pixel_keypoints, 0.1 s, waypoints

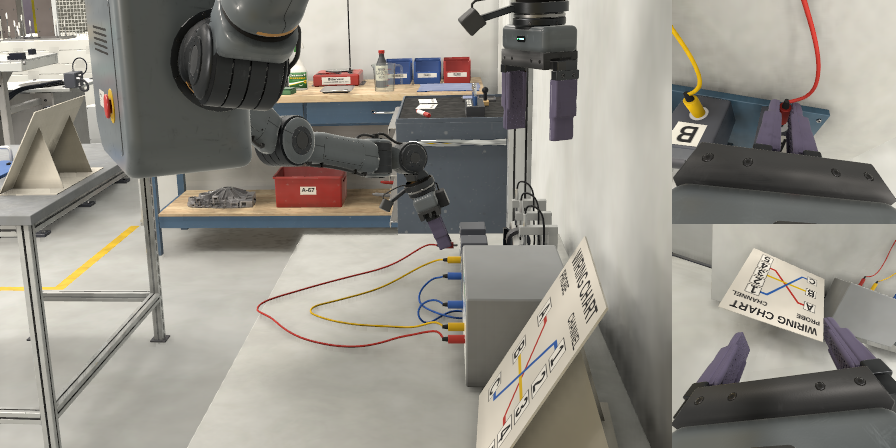R 253 -125 1164, 3 97 26, -37 -23 90, 94. L 244 40 2091, 41 89 20, 11 -27 96, 13. Base. Camera 643, -3 -97 -26

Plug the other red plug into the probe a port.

R700205500 L588454500607523497608527503 B500500500
